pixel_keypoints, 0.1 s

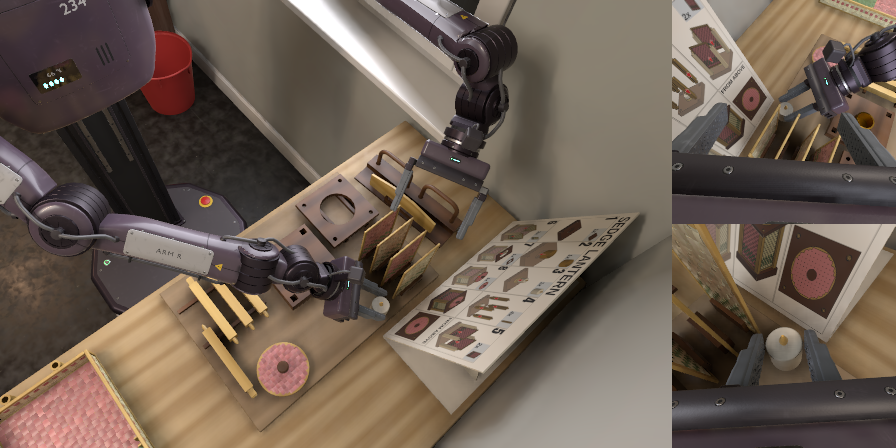R 85 159 931, 74 39 55, -12 88 -46, 39. L 158 -11 803, -37 90 22, -91 -40 14, 110. Base. Camera 943, 7 -46 -89

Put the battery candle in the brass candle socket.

R497589500542611490541626510 L620392500 B500500500
